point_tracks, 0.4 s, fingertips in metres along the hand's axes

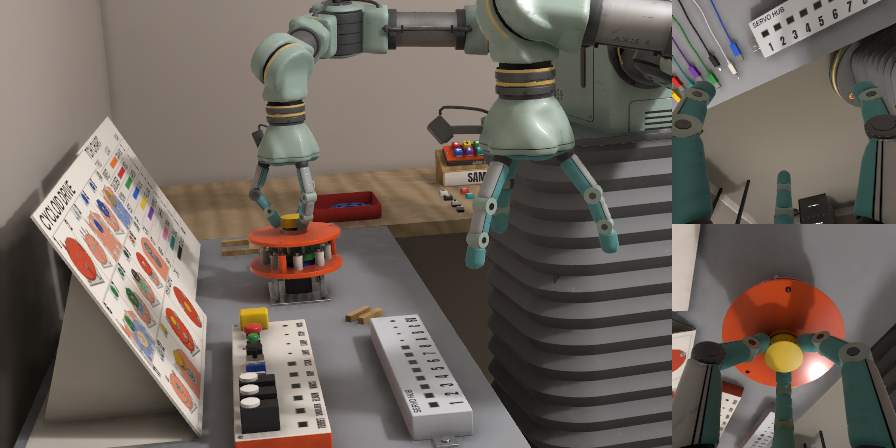R -67 -9 1654, 6 97 23, 100 -7 3, 33, tips 0 -24 145, 20 12 145, -22 12 146. L 199 15 1112, 6 97 24, -21 -22 95, 142, tips 0 82 147, 71 -41 147, -71 -41 147. Base. Camera 494, -6 -97 -23
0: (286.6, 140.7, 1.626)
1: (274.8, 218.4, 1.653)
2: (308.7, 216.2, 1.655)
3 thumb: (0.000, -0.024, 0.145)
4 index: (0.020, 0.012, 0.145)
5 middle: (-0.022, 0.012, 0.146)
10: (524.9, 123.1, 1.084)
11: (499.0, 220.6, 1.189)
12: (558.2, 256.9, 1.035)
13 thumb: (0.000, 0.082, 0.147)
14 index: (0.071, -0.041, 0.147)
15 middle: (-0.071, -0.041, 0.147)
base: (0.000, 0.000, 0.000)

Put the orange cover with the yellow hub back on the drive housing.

0: (286.7, 140.5, 1.625)
1: (279.9, 218.1, 1.652)
2: (304.2, 216.4, 1.654)
3 thumb: (0.000, -0.015, 0.141)
4 index: (0.007, 0.006, 0.139)
5 middle: (-0.007, 0.003, 0.139)
10: (524.5, 123.1, 1.084)
11: (498.9, 220.7, 1.189)
12: (558.1, 256.9, 1.035)
